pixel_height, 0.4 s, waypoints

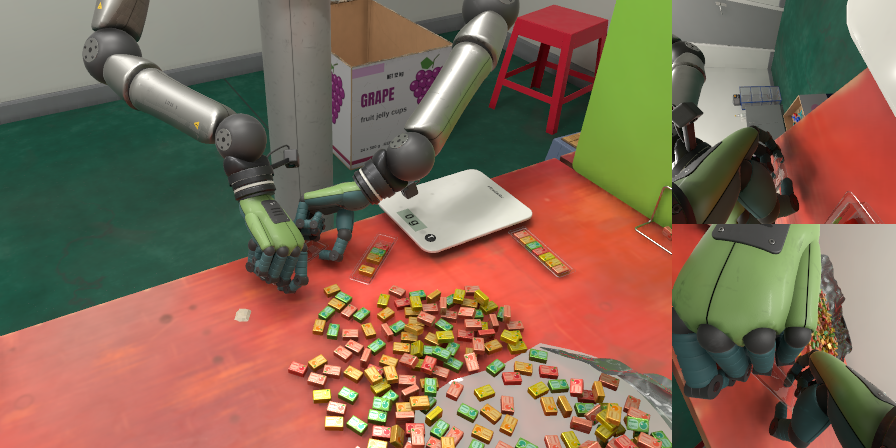R -102 615 650, -26 92 -30, 77 1 -64, 12, tips 17 26 106, 18 63 107, 6 44 66, -10 42 59, -22 41 54. L -48 615 718, -36 67 -64, 87 -1 -50, 13, tips 17 -26 106, 18 -64 107, 6 -44 67, -10 -41 60, -21 -40 55. Camera 623, -1 61 79, 100 1 0

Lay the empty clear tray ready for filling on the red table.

R270291002500500500497t500501499i500497499m500500500r500500500l500500500 L308260001500500500497t501498499i500503499m500500500r500500500l500500499
